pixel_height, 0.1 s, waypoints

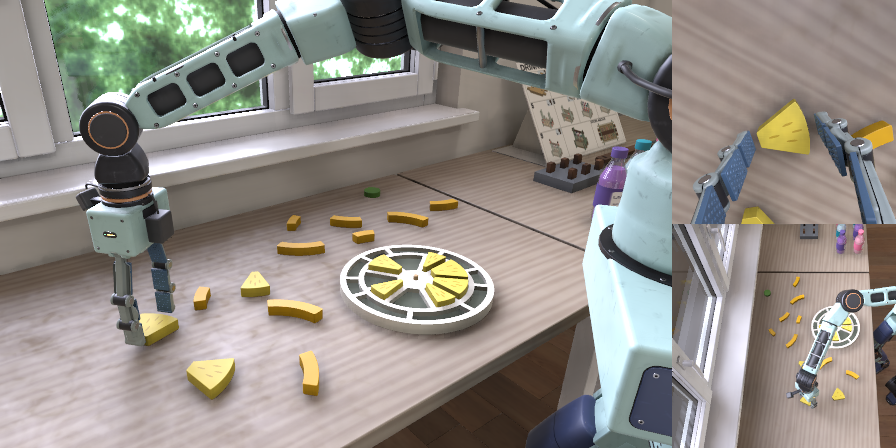R -270 433 625, 0 100 0, 23 0 97, 70. Base. Camera 466, 0 42 91, 100 0 0

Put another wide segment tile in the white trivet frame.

R149315032500500500500 B500500500
